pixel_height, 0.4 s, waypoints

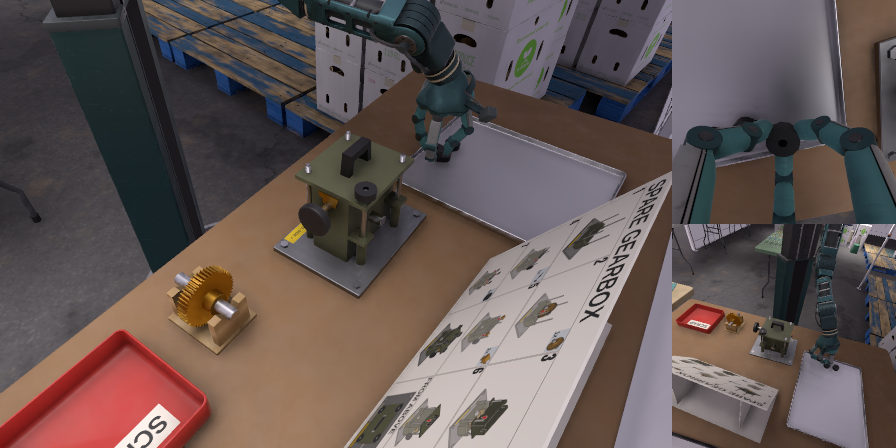R 191 512 717, 0 100 0, -99 0 -13, 23, tips 0 -21 150, 17 10 150, -16 9 150. Base. Camera 571, 1 70 71, 100 -1 0

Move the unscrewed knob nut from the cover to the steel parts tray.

R432162025500500499509t500537474i459475460m540476462 B500500500
